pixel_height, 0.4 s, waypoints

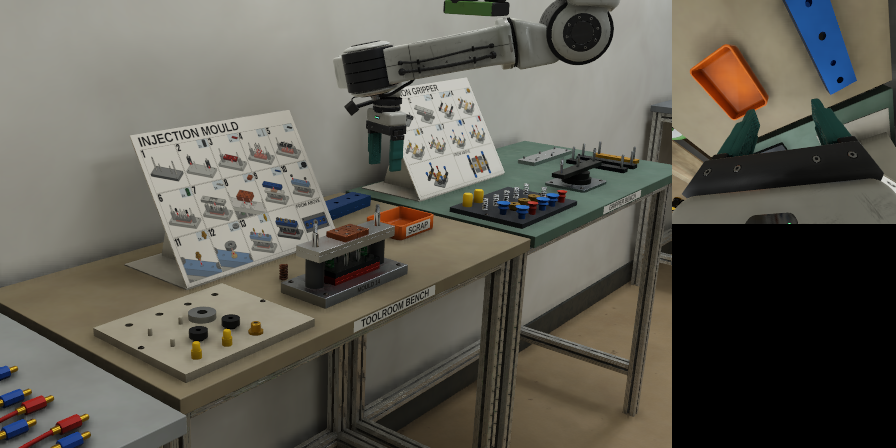R 122 436 1898, 0 100 0, -52 0 85, 74. Base. Camera 570, 1 30 96, 100 -2 0

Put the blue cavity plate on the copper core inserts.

R336190055500455500500 B500500500
